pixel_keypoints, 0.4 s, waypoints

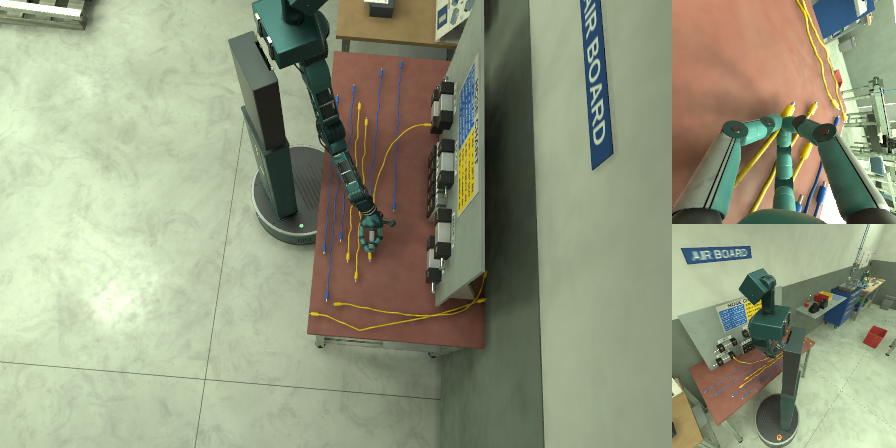R 139 99 2166, -4 96 27, -86 10 -49, 1, tips 0 -11 153, 4 2 152, -9 5 153. Base. Camera 2122, 3 -30 -95

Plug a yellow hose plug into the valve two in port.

R537480480537523479535524481t500506497i494496496m509494495 B500500500
